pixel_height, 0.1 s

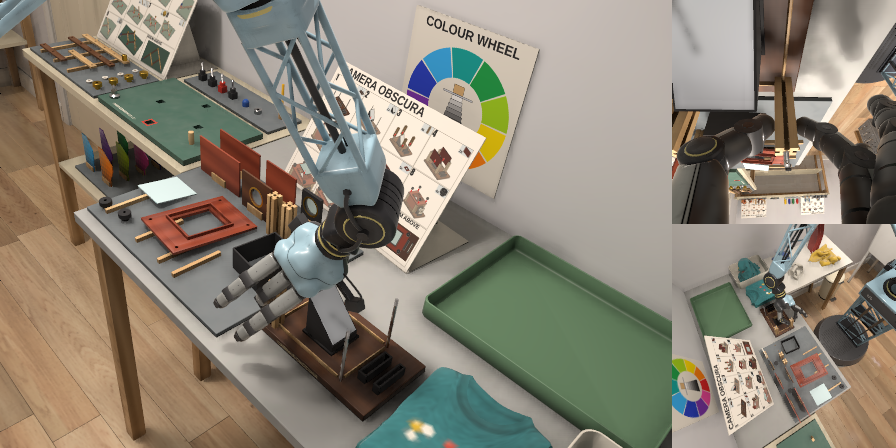R -26 678 729, -41 86 30, -69 -7 -72, 20, tips 0 -22 176, 30 95 177, 0 21 178, -30 95 176. Camera 768, 6 59 81, 100 -10 0

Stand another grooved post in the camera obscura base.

R279281109500500500514t500491500i500513493m500507500r500514493
